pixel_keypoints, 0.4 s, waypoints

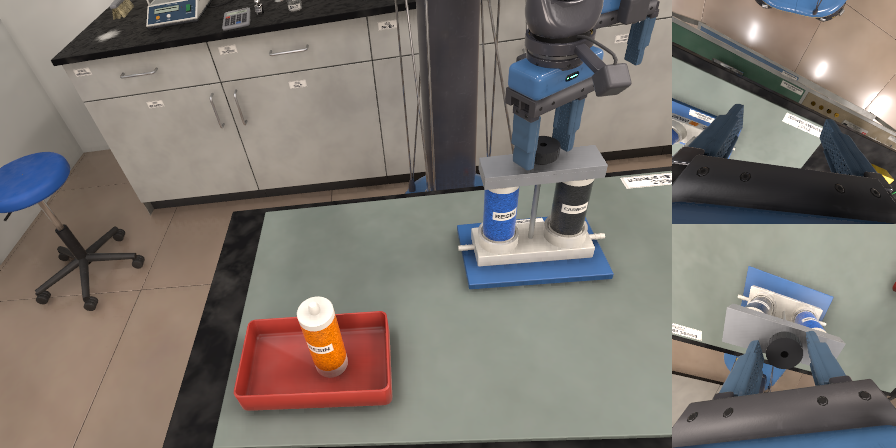R 266 -98 622, 17 73 67, -88 41 -23, 53. L 424 -254 768, 17 73 67, 96 -28 7, 94. Camera 594, -17 -73 -67

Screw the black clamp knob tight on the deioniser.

R717251502728367502680401501 L781144500
